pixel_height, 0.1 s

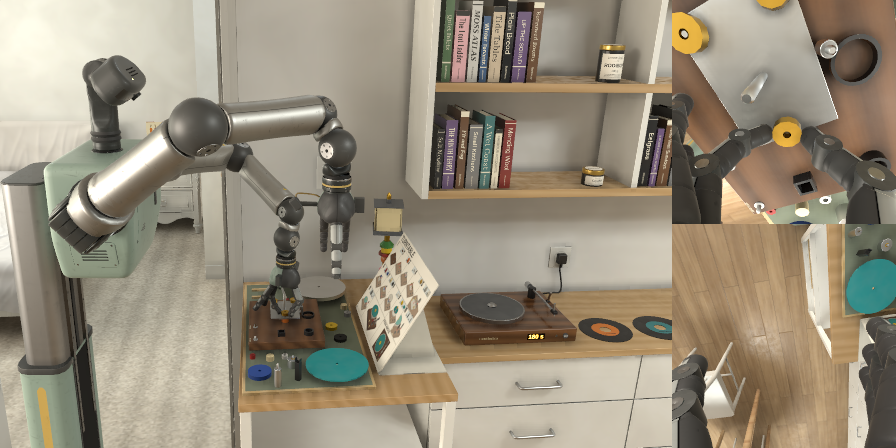R 8 501 1278, 0 100 0, -3 0 100, 126, tips 0 -75 145, 23 74 147, 0 74 147, -23 74 147. L -140 876 1787, -4 100 1, 93 4 -37, 22, tips 0 23 145, 23 -79 145, 0 -17 146, -23 -86 142. Base. Camera 954, 1 32 95, 100 -2 0

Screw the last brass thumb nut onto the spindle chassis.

R334256453 L284309079501446501504t500503500i500499499m500497500r500498500 B500500500
